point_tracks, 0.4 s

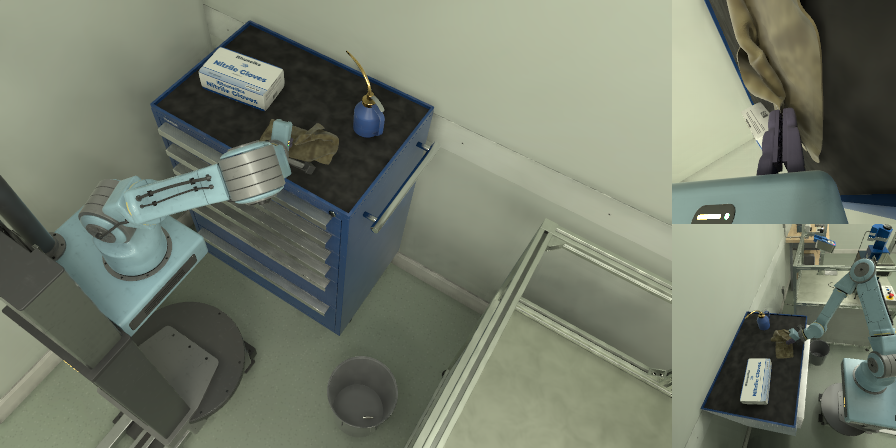R -128 -217 1442, 26 -39 88, -18 88 45, 2. Base. Camera 2095, 2 -53 -85
0: (270.9, 154.9, 1.336)
1: (287.9, 138.4, 1.437)
2: (286.8, 146.1, 1.446)
base: (0.000, 0.000, 0.000)

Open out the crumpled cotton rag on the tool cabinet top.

0: (271.0, 154.9, 1.337)
1: (287.9, 138.9, 1.438)
2: (286.9, 145.9, 1.447)
